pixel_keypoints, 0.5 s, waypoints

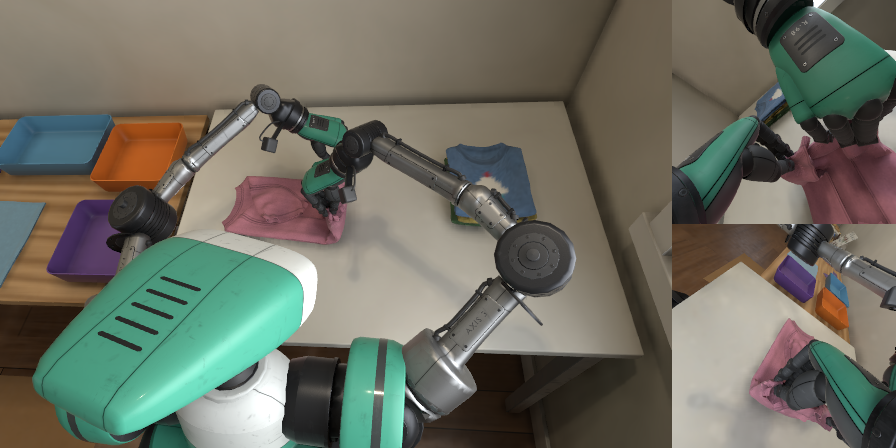R -18 -31 907, 18 55 82, -97 -5 25, 0, tips 15 37 124, 21 51 126, 2 49 126, -12 47 122, -28 49 109. L 6 -134 968, 24 54 81, -97 4 25, 0, tips 15 -38 126, 22 -53 126, 4 -54 126, -12 -47 122, -28 -49 109. Base. Camera 1642, -9 -54 -84

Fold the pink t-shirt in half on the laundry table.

R478423500495478500486478500t505531486i498481492m503489494r500501500l500501500 L488353499498411498504410500t504465483i497522491m500511494r500500500l500500500 B500511500
